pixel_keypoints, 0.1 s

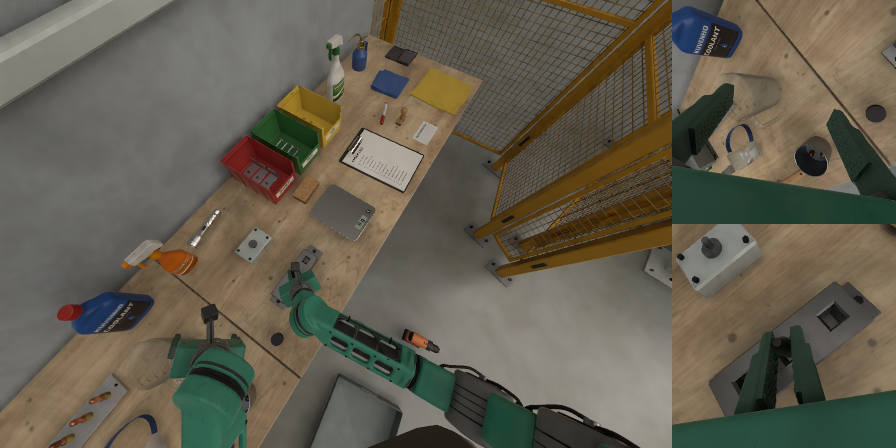R -146 157 762, -34 -28 90, 86 -47 18, 15. L -294 264 510, -54 16 83, 84 24 49, 104. Base. Camera 1728, 0 -36 -93

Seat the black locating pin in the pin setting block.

R463596509454570509460565506 L374697500
